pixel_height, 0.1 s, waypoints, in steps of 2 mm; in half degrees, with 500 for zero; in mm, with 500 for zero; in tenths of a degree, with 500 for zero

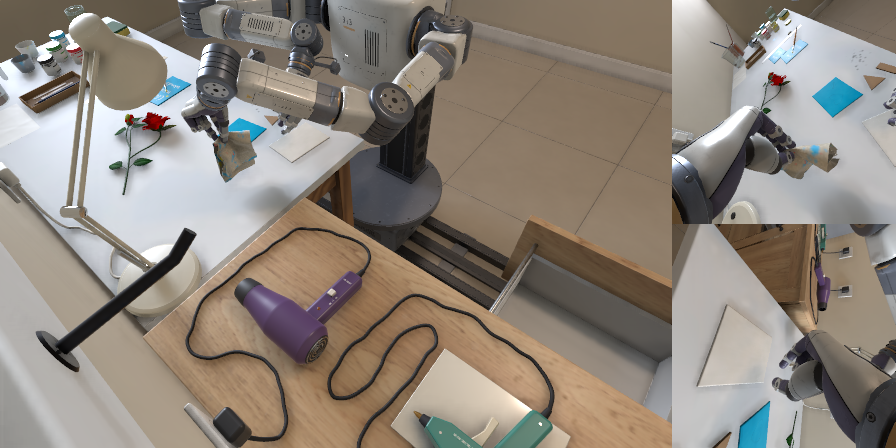R -186 637 848, -61 77 -19, 30 0 -95, 8, tips 15 31 125, 15 63 126, 7 43 75, -10 40 66, -22 39 60. L -303 550 714, -1 100 1, 78 1 -63, 0, tips 14 -35 125, 24 -48 125, 5 -49 125, -10 -43 56, -22 -42 51. Base. Camera 1445, -6 78 63, 100 8 0

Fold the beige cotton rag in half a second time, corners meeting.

R283125404500500500501t500500500i500500501m500500500r500500500l500500500 L214131447502500503500t503477491i497510496m500508495r500500500l500500500
